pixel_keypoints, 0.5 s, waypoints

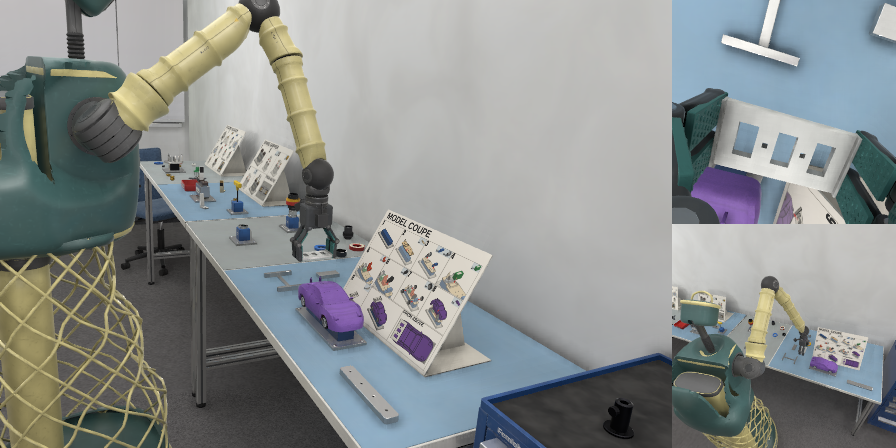R -62 86 1568, -6 96 28, 90 -7 43, 90. Base. Camera 1472, 6 -96 -26

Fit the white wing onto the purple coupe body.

R477494447459560449492555448 B500500500
